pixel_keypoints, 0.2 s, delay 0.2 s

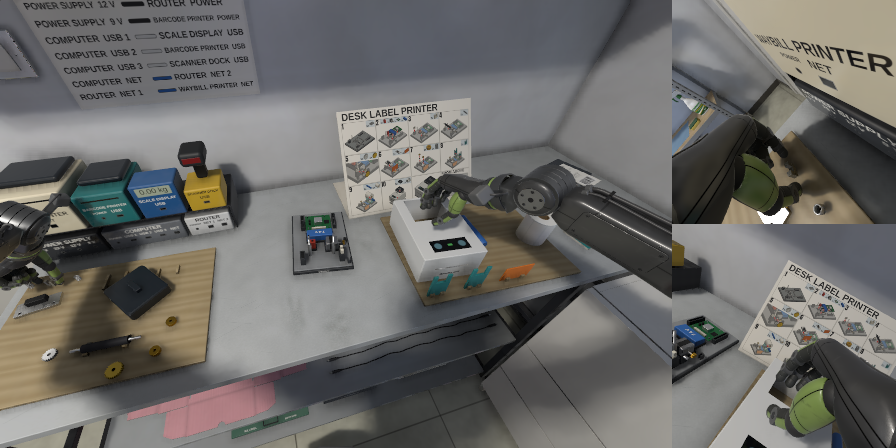R 216 -26 624, -31 57 76, -32 -82 48, 30, tips 15 24 124, 21 69 126, 4 69 125, -12 70 122, -28 72 109. L -669 129 638, 0 73 69, 100 1 -1, 21, tips 15 -22 124, 15 -72 125, 7 -44 74, -10 -40 66, -21 -39 60. Base. Head 0 44. Camera 1383, 0 -72 -69

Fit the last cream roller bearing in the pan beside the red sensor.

R629426500598492503590470498t500500500i500500500r500500500l500500500 L169530501220582501206582501t500495500i500504500m500500500r500500500l500500500 B500500500 E501500
